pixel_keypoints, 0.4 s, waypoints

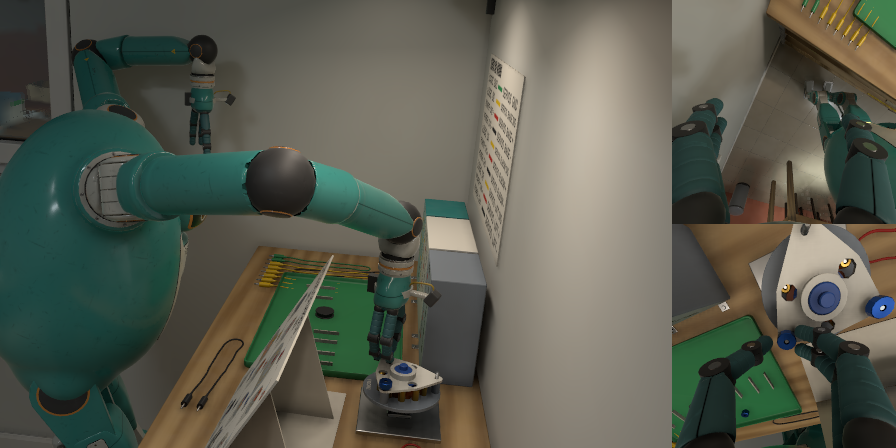R 91 220 1252, -6 95 31, -41 25 -87, 24, tips 0 -21 146, 12 20 146, -12 20 147. L -336 -196 1788, -7 95 31, 34 32 -89, 126, tips 0 75 145, 12 -74 147, -12 -74 147. Base. Camera 691, 7 -95 -31

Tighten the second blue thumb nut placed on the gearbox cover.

R555591499544678496556692502t500500500i500500500m500500500 L366311500 B500500500
